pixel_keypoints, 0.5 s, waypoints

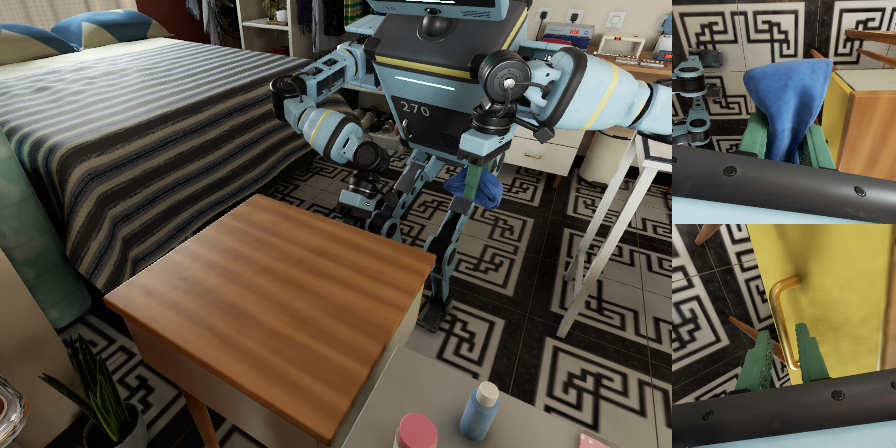R 20 48 884, -30 95 7, -41 -6 -91, 24. L 266 -67 726, -1 81 58, -71 41 -58, 26. Base. Camera 620, 1 -81 -58

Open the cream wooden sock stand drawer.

R521467502508539498502540505 L652357500632452502641441498
